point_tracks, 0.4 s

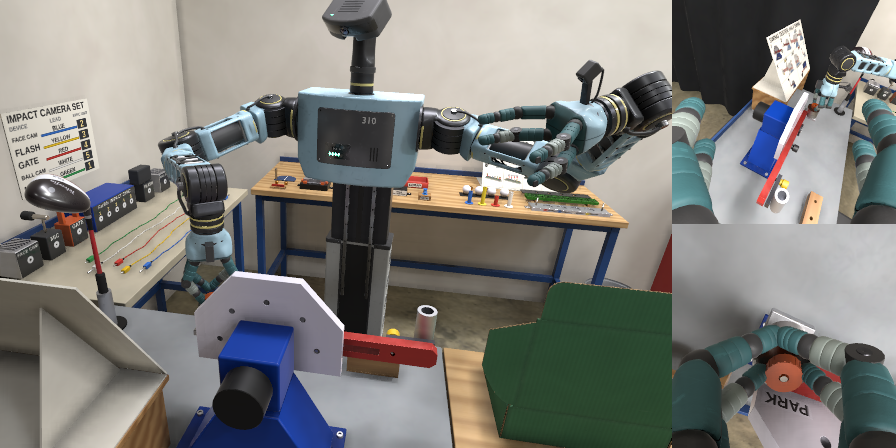R -242 131 847, -5 92 39, 95 -8 29, 0, tips 19 -8 126, 19 2 123, -19 20 131, -19 -20 130. L 252 -111 627, -95 31 -7, -24 -56 79, 112, tips 18 66 131, 19 -66 131, -19 -66 131, -19 66 131. Base. Camera 1513, 4 -92 -39
0: (207.2, 234.4, 0.800)
1: (206.1, 290.8, 0.844)
2: (216.7, 289.5, 0.850)
3: (0.019, -0.008, 0.126)
4: (0.019, 0.002, 0.123)
5: (-0.019, 0.020, 0.131)
6: (-0.019, -0.020, 0.130)
10: (585.0, 121.3, 0.634)
11: (486.0, 128.2, 0.679)
12: (537.3, 167.0, 0.574)
13: (0.018, 0.066, 0.131)
14: (0.019, -0.066, 0.131)
15: (-0.019, -0.066, 0.131)
16: (-0.019, 0.066, 0.131)
base: (0.000, 0.000, 0.000)

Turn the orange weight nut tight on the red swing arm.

0: (216.3, 236.4, 0.796)
1: (216.8, 290.1, 0.850)
2: (223.3, 294.0, 0.839)
3: (0.019, 0.006, 0.118)
4: (0.019, -0.018, 0.110)
5: (-0.019, -0.021, 0.104)
6: (-0.019, 0.020, 0.104)
10: (585.1, 121.5, 0.634)
11: (486.0, 128.3, 0.678)
12: (537.4, 167.1, 0.574)
14: (0.019, -0.066, 0.130)
15: (-0.019, -0.067, 0.131)
